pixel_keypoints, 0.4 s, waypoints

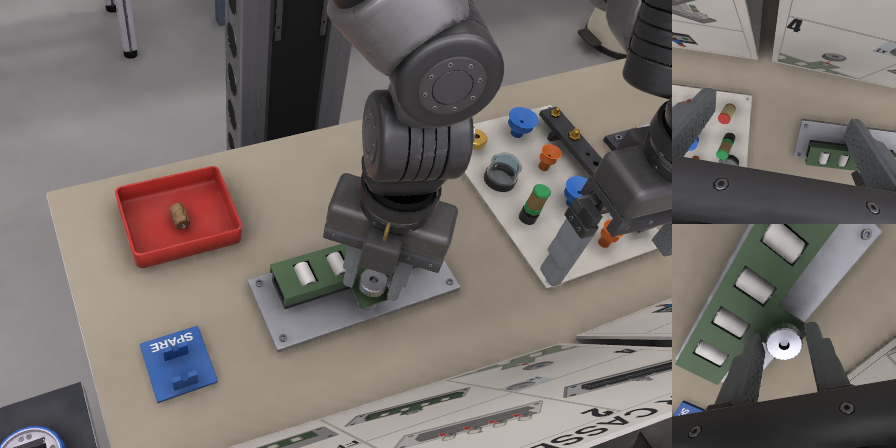R 38 57 699, -11 61 79, 95 29 -9, 36. L 242 26 597, -12 61 79, -94 20 -29, 110. Camera 635, 12 -61 -79

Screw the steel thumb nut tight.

R558471499527576497546586502 L844404500
